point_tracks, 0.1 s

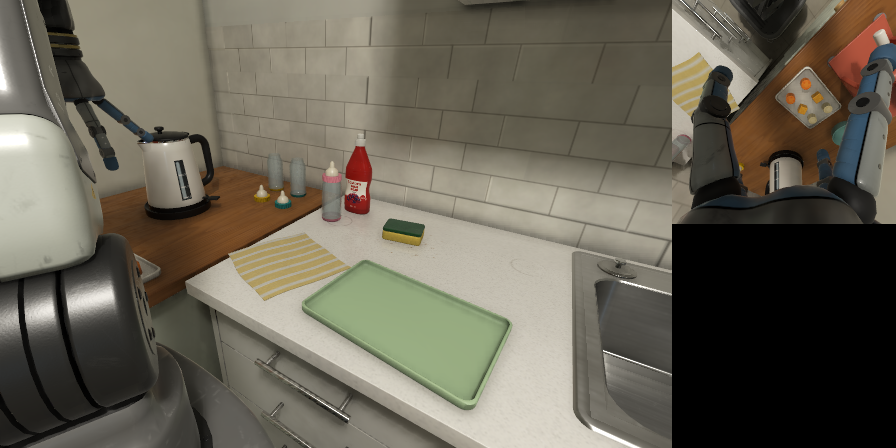R -369 -102 483, -2 90 43, -84 -25 49, 126, tips 0 -73 123, 95 0 110, 0 72 123, -95 0 110. Camera 384, 2 -90 -43
0: (57.2, 63.5, 0.431)
1: (110.1, 161.5, 0.447)
2: (63.9, 147.1, 0.518)
3: (0.000, -0.073, 0.123)
4: (0.095, 0.000, 0.110)
5: (0.000, 0.072, 0.123)
6: (-0.095, 0.000, 0.110)

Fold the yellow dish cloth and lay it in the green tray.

0: (62.8, 66.2, 0.434)
1: (114.8, 163.5, 0.450)
2: (69.1, 148.8, 0.522)
3: (0.000, -0.066, 0.123)
4: (0.096, 0.000, 0.109)
5: (0.000, 0.066, 0.123)
6: (-0.096, 0.000, 0.109)
